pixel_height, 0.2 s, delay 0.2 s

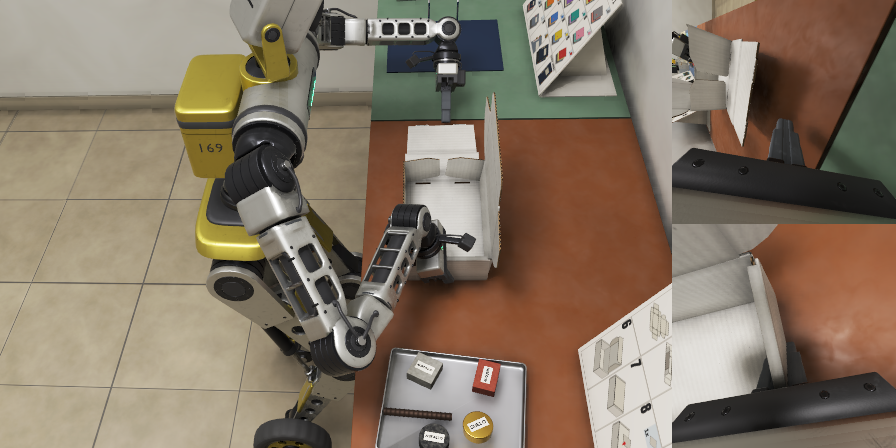R 136 1201 940, 36 92 12, -7 15 -99, 9. L 178 1178 1402, -6 66 -75, 3 75 66, 0. Base. Camera 1221, -6 74 67, 100 7 0

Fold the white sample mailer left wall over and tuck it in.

R446274018501500499498 L445122030501501498500 B500500500
